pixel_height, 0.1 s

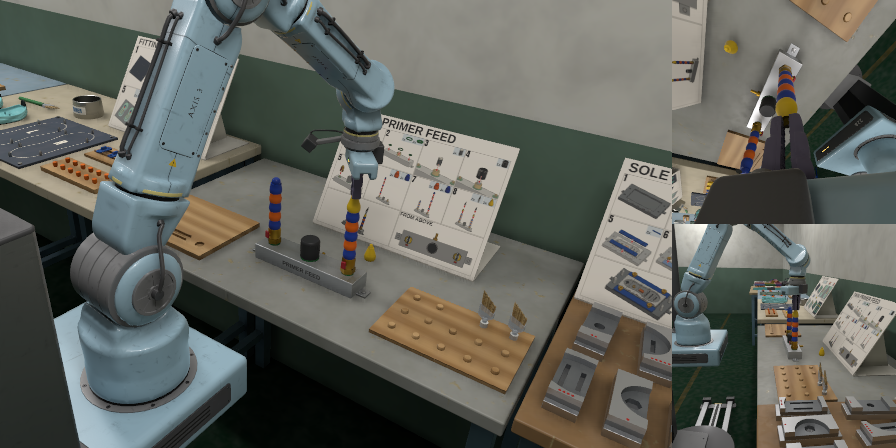R 68 441 964, 0 100 0, 12 0 -99, 6. Base. Camera 662, 3 47 88, 100 -7 0

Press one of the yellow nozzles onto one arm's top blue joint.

R355189221500500500514 B500500500
